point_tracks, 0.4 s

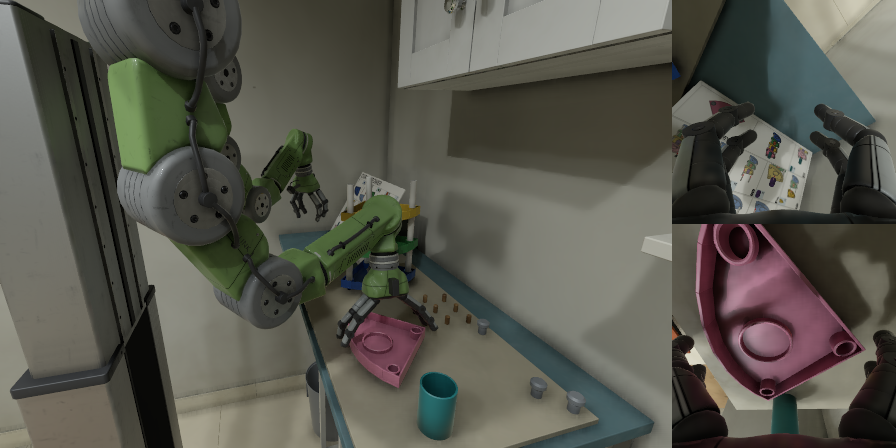R 109 237 699, 6 99 9, 96 -8 25, 126, tips 19 -98 129, 18 98 131, -18 99 131, -18 -98 131. L -89 -35 1171, 12 88 45, -84 -16 53, 66, tips 18 41 147, 18 -41 147, -18 -41 147, -18 41 147. Base. Camera 478, 0 -96 -29
0: (384.0, 279.8, 0.688)
1: (353.8, 341.4, 0.681)
2: (417.7, 329.7, 0.718)
3: (0.019, -0.098, 0.129)
4: (0.018, 0.098, 0.131)
5: (-0.018, 0.099, 0.131)
6: (-0.018, -0.098, 0.131)
10: (304.3, 181.1, 1.117)
11: (300.2, 211.3, 1.194)
12: (319.6, 214.7, 1.148)
13: (0.018, 0.041, 0.147)
14: (0.018, -0.041, 0.147)
15: (-0.018, -0.041, 0.147)
16: (-0.018, 0.041, 0.147)
base: (0.000, 0.000, 0.000)

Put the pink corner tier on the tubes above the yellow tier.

0: (383.7, 285.4, 0.691)
1: (353.7, 346.8, 0.684)
2: (417.4, 334.7, 0.721)
3: (0.019, -0.083, 0.142)
4: (0.018, 0.085, 0.140)
5: (-0.018, 0.085, 0.139)
6: (-0.018, -0.084, 0.140)
10: (304.3, 181.0, 1.117)
11: (300.2, 211.3, 1.194)
12: (319.6, 214.7, 1.148)
13: (0.019, 0.041, 0.147)
